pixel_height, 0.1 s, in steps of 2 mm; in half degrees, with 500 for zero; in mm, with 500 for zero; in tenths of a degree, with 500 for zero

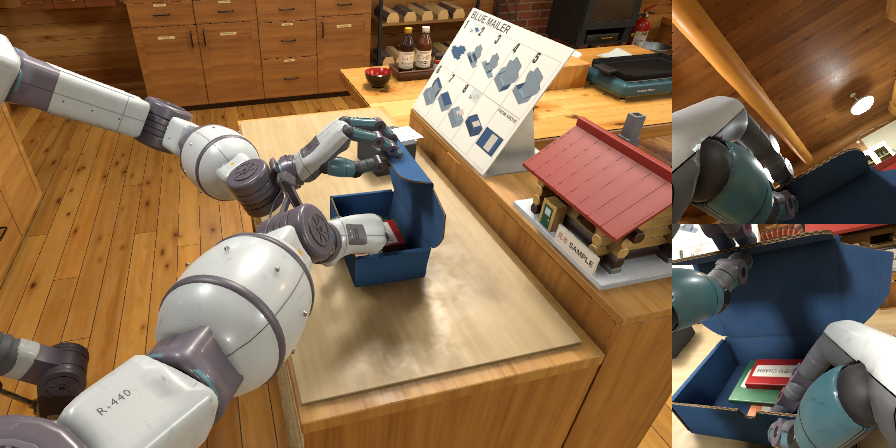R 21 547 725, -13 73 67, 98 0 19, 0, tips 22 46 152, 28 63 154, 7 63 153. L 94 396 783, 95 26 16, -25 97 -4, 0, tips 22 -50 152, 31 -67 154, 5 -68 154. Base. Camera 1388, 0 57 82, 100 1 0

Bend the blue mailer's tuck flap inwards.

R348242420500500500501t503524491i501486494m500491495 L389159492500500500501t503477490i498517493m501509496 B500500500
